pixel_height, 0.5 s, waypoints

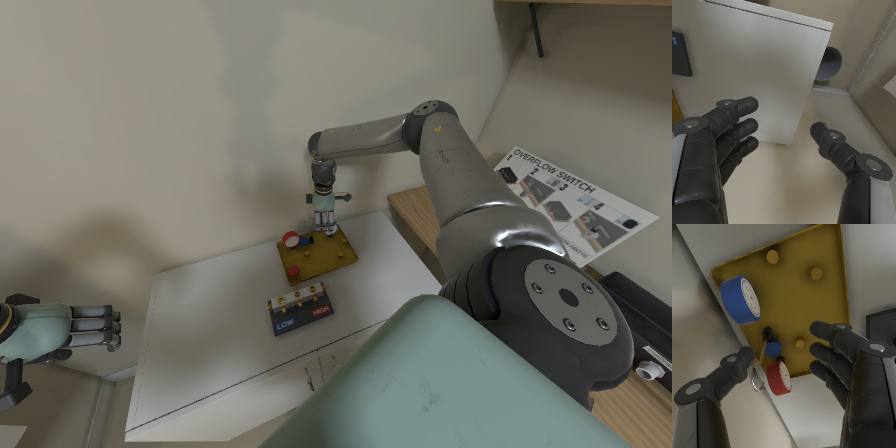R -48 598 590, -5 100 0, 16 1 -99, 54, tips 0 -38 145, 23 34 147, 0 34 147, -23 34 147. L -448 440 126, -9 98 17, -88 0 -48, 52, tips 0 36 145, 23 -34 147, 0 -34 147, -23 -34 147. Base. Head -40 46. Camera 759, 0 72 70, 100 0 0

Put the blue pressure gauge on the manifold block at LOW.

R329215127501472494496t500503500i500499500m500499500r500499500 L086342318500500500501t500500500i500500500m500500500r500500500 B500500500 E501500
